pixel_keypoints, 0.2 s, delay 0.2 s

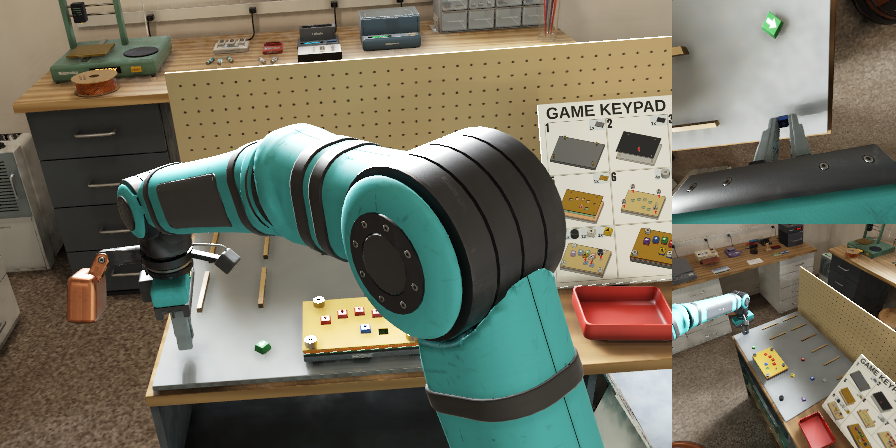R -222 166 1028, 6 87 49, 13 48 -87, 15. Base. Camera 1412, -6 -87 -49

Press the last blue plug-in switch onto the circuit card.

R333540486348636485347654489 B500500500
